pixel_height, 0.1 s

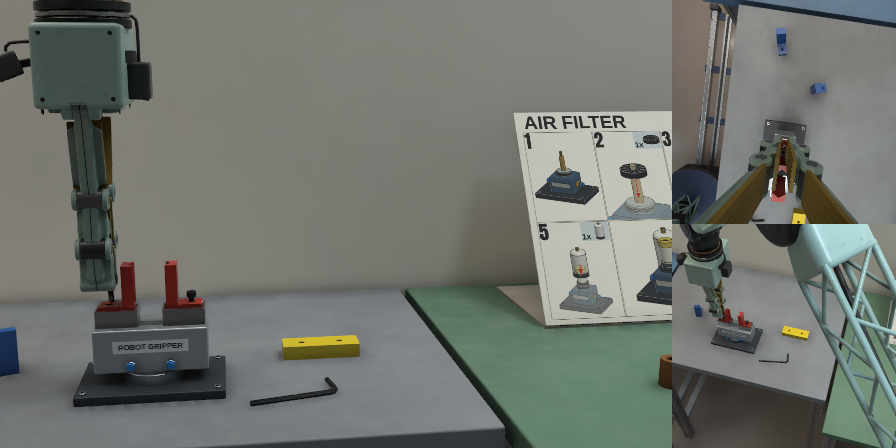R -243 205 804, 0 100 0, -14 0 99, 7. Camera 336, 0 20 98, 100 0 0

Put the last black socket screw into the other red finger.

R097270127500500499493
